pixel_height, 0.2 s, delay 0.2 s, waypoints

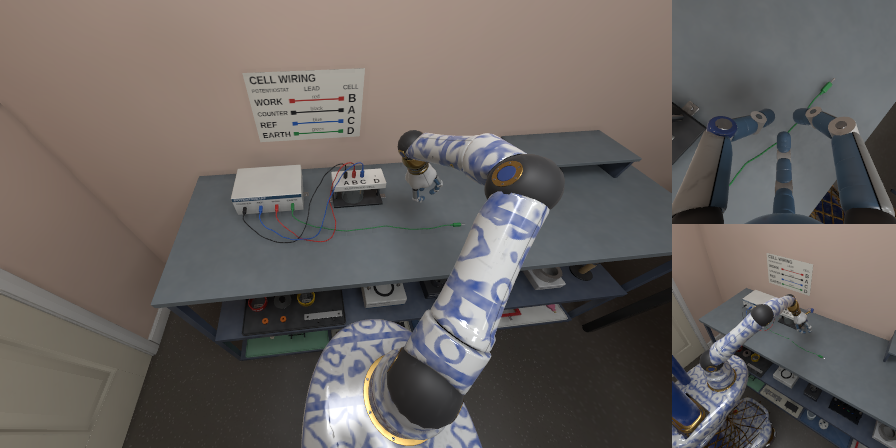R 308 588 634, 43 88 22, 37 6 -93, 25, tips 0 -21 147, 18 10 147, -18 10 147. Base. Camera 727, 0 77 64, 100 0 0

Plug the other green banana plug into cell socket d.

R441201116477489455499t500500500i499500500m501500500 B500500500
